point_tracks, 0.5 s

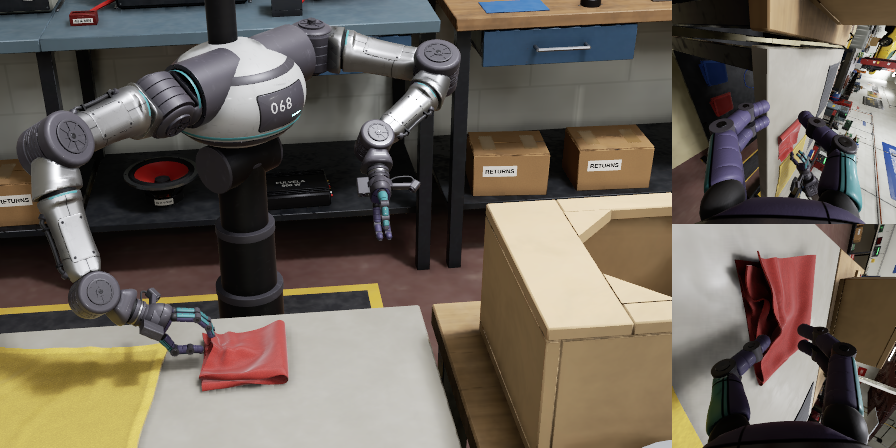R -196 169 1425, 84 40 37, 52 -80 -30, 22, tips 0 -17 96, 8 16 97, -8 16 97. L 81 9 1599, 9 88 -48, 3 -48 -88, 23, tips 0 18 96, 8 -17 96, -8 -17 97. Camera 1760, -2 -88 -47
0: (126.8, 308.0, 1.380)
1: (194.8, 349.3, 1.431)
2: (208.6, 327.2, 1.419)
3: (0.000, -0.017, 0.096)
4: (0.008, 0.016, 0.097)
5: (-0.008, 0.016, 0.097)
10: (376.2, 166.7, 1.656)
11: (384.9, 222.2, 1.580)
12: (383.1, 234.7, 1.618)
13: (0.000, 0.018, 0.096)
14: (0.008, -0.017, 0.096)
15: (-0.008, -0.017, 0.097)

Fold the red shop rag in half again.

0: (138.2, 282.1, 1.339)
1: (188.0, 336.2, 1.407)
2: (204.2, 311.2, 1.417)
3: (0.000, -0.018, 0.096)
10: (376.4, 166.7, 1.656)
11: (385.2, 222.2, 1.580)
12: (383.3, 234.7, 1.618)
13: (0.000, 0.018, 0.097)
15: (-0.008, -0.018, 0.097)
